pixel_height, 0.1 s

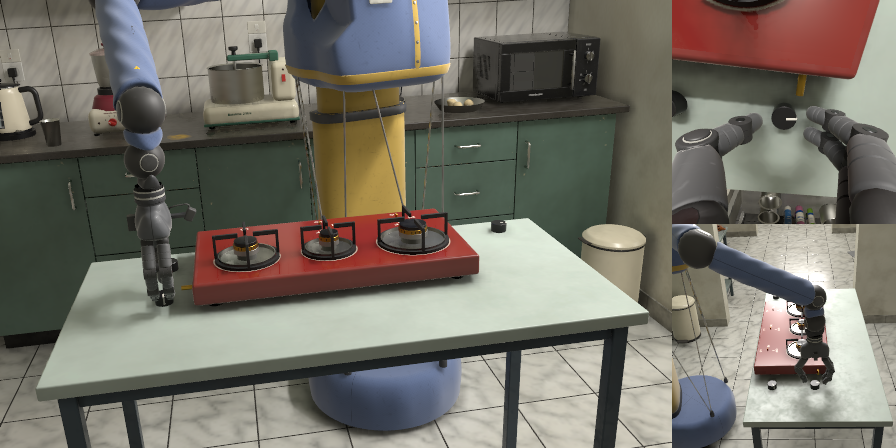R -387 585 1287, 0 100 0, 20 0 -98, 56, tips 0 -40 176, 15 39 178, -15 38 178. Base. Camera 632, -2 34 94, 100 5 0

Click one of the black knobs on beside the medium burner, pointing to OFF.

R163285039500500500501t500500500i500500500m500500500
